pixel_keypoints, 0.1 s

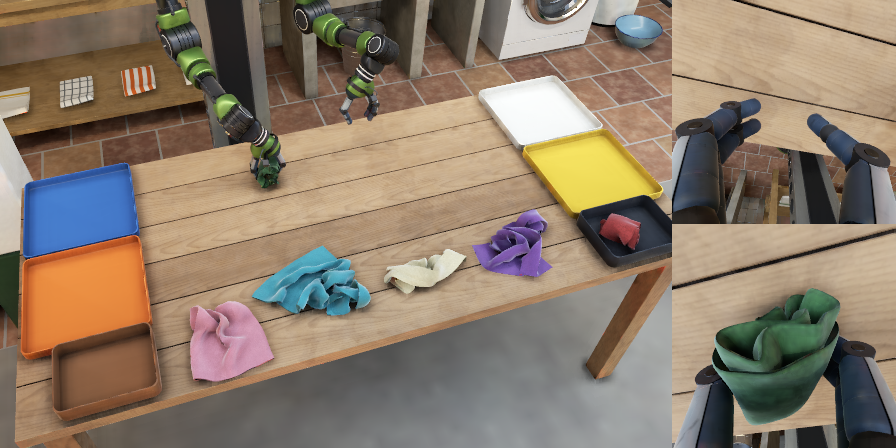R -212 -156 1974, 1 67 74, -98 14 -12, 17, tips 0 -16 145, 12 18 146, -12 18 146. L 73 -337 1975, 0 67 74, -91 31 -28, 47, tips 0 33 146, 12 -32 147, -12 -31 147. Base. Camera 1393, 0 -67 -74

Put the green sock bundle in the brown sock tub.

R428372489435415489428416490t500505498i500496499m500495499 L523292500511345499532334501t500500500i500500500m500500500 B500500500
